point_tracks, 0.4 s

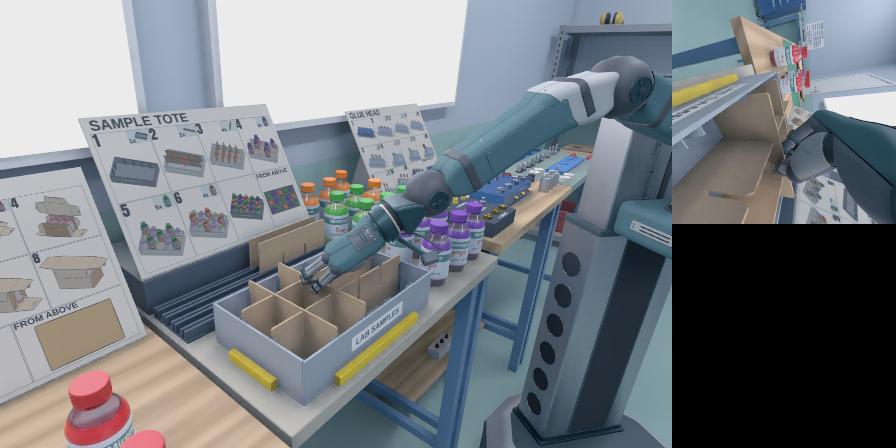R -32 101 689, -57 59 57, -63 13 -77, 0, tips 15 41 124, 21 51 125, 2 53 124. Base. Camera 412, 3 -93 -37
0: (359.2, 242.9, 0.621)
1: (320.1, 282.0, 0.697)
2: (312.1, 284.9, 0.682)
3: (0.015, 0.041, 0.124)
4: (0.021, 0.051, 0.125)
5: (0.002, 0.053, 0.124)
base: (0.000, 0.000, 0.000)

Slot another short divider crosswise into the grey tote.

0: (359.2, 247.4, 0.624)
1: (320.2, 285.8, 0.700)
2: (312.3, 288.8, 0.684)
3: (0.021, 0.068, 0.110)
4: (0.019, 0.032, 0.114)
5: (0.005, 0.043, 0.119)
